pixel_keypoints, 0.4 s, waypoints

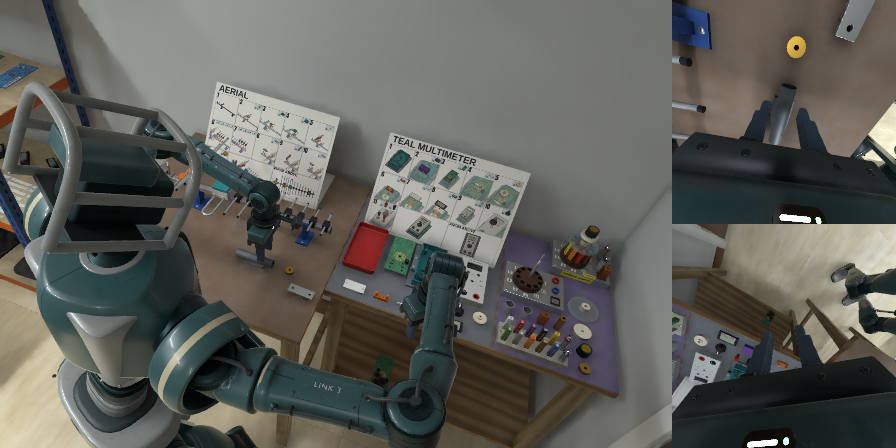R 182 232 1034, -11 70 71, -90 22 -36, 32. L -198 76 1305, -11 70 71, -32 65 -69, 37. Base. Camera 1056, 11 -70 -71

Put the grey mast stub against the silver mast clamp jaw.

R595608500 L427507518423561517431540516 B500500500
